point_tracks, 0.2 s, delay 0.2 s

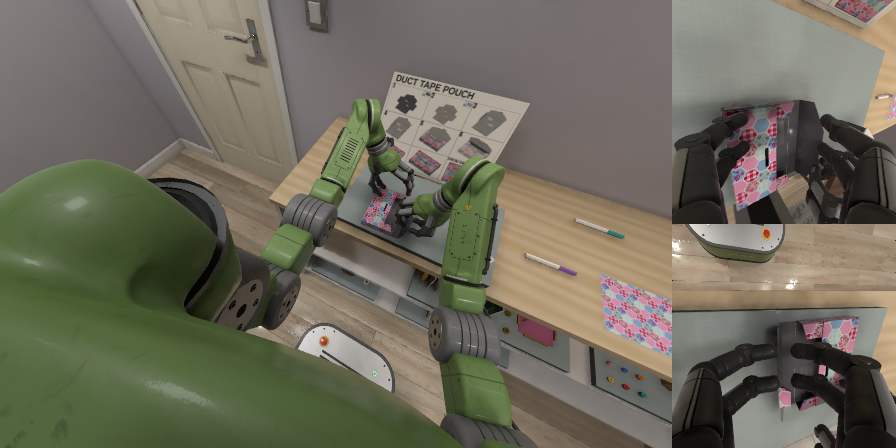R 215 1 686, -29 36 89, -85 -53 -6, 12, tips 19 -14 131, 18 14 131, -18 15 131, -18 -12 128. L 191 -113 737, 46 64 62, 77 5 -64, 80, tips 19 48 147, 18 -48 147, -18 -49 147, -18 48 147. Base. Camera 648, 0 -53 -85
0: (433.3, 206.4, 0.579)
1: (411.0, 226.2, 0.687)
2: (402.0, 220.5, 0.685)
3: (0.019, -0.014, 0.131)
4: (0.018, 0.014, 0.131)
5: (-0.018, 0.015, 0.131)
6: (-0.018, -0.012, 0.128)
10: (381.5, 157.7, 0.663)
11: (409.1, 187.2, 0.705)
12: (380.2, 188.6, 0.768)
13: (0.019, 0.048, 0.147)
14: (0.018, -0.048, 0.147)
15: (-0.018, -0.049, 0.147)
16: (-0.018, 0.048, 0.147)
base: (0.000, 0.000, 0.000)

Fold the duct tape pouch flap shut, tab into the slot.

0: (435.0, 204.1, 0.577)
1: (412.3, 225.0, 0.684)
2: (403.3, 219.3, 0.682)
4: (0.018, 0.015, 0.131)
5: (-0.018, 0.015, 0.130)
6: (-0.018, -0.032, 0.139)
10: (380.5, 160.6, 0.673)
11: (408.5, 189.2, 0.713)
12: (380.1, 191.0, 0.777)
13: (0.019, 0.047, 0.147)
15: (-0.018, -0.064, 0.146)
